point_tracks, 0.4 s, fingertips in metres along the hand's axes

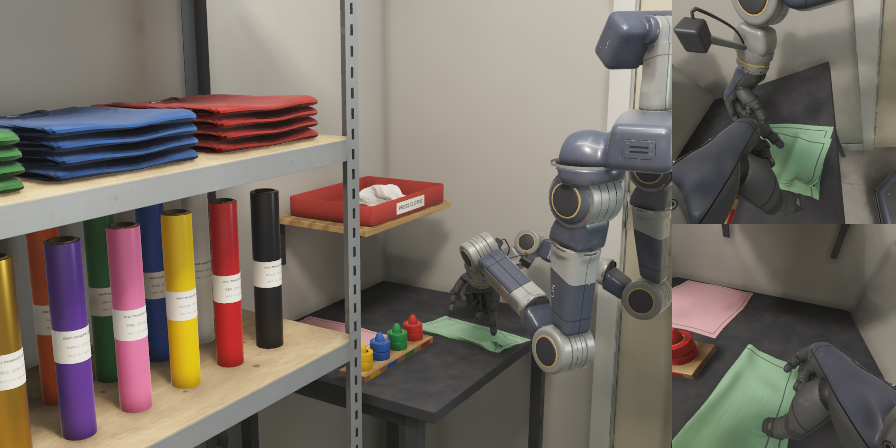R 325 218 2111, -33 94 -10, -69 -17 70, 46, tips 15 5 125, 15 89 125, 6 43 74, -10 40 66, -21 39 59. L 366 231 1962, 13 97 22, -11 23 -97, 46, tips 15 -5 125, 15 -89 125, 6 -43 74, -10 -40 66, -21 -39 60. Base. Camera 1490, -2 -97 -22
0: (478.7, 264.6, 2.122)
1: (474.5, 312.7, 2.088)
2: (453.4, 306.3, 2.134)
3 thumb: (0.015, 0.005, 0.125)
4 index: (0.015, 0.089, 0.125)
5 middle: (0.006, 0.043, 0.074)
6 ring: (-0.010, 0.040, 0.066)
7 little: (-0.021, 0.039, 0.059)
10: (486.2, 272.9, 1.936)
11: (492.0, 326.7, 1.930)
12: (490.1, 316.9, 1.994)
13 thumb: (0.015, -0.005, 0.125)
14 index: (0.015, -0.089, 0.125)
15 middle: (0.006, -0.043, 0.074)
16 ring: (-0.010, -0.040, 0.066)
17 little: (-0.021, -0.039, 0.060)
base: (0.000, 0.000, 0.000)

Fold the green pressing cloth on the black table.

0: (486.7, 263.9, 2.127)
1: (481.8, 311.5, 2.090)
2: (460.5, 305.1, 2.136)
10: (476.5, 272.3, 1.937)
11: (486.5, 325.3, 1.936)
12: (477.9, 315.3, 2.000)
